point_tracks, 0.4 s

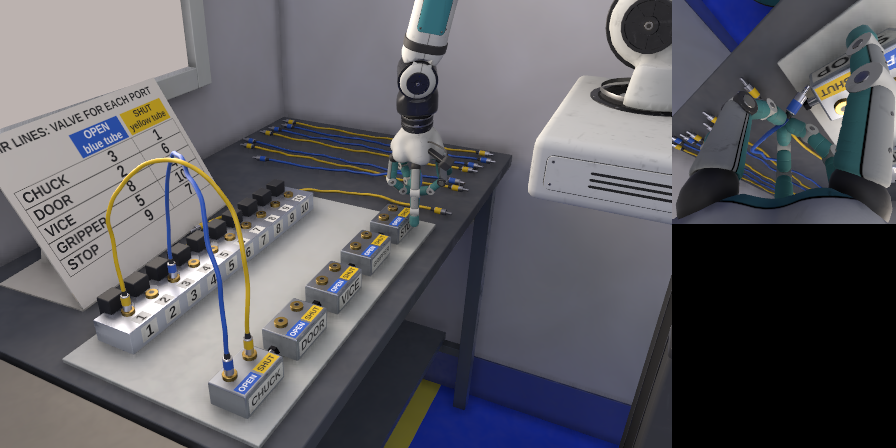R 165 -64 1214, 8 80 59, -89 -22 41, 4, tips 0 -9 134, 95 -31 142, 6 8 133, -7 9 133, -97 -31 142. Base. Camera 1442, -1 -88 -47
0: (416.2, 139.2, 1.143)
1: (421.9, 192.7, 1.209)
2: (410.7, 190.4, 1.219)
3: (0.000, -0.009, 0.134)
4: (0.095, -0.031, 0.142)
5: (0.006, 0.008, 0.133)
6: (-0.007, 0.009, 0.133)
7: (-0.097, -0.031, 0.142)
base: (0.000, 0.000, 0.000)

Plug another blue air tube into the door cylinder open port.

0: (413.3, 131.4, 1.127)
1: (415.8, 188.8, 1.185)
2: (406.4, 186.8, 1.194)
3: (0.000, -0.005, 0.130)
4: (0.094, -0.031, 0.143)
5: (0.004, 0.005, 0.130)
6: (-0.004, 0.005, 0.131)
7: (-0.093, -0.030, 0.143)
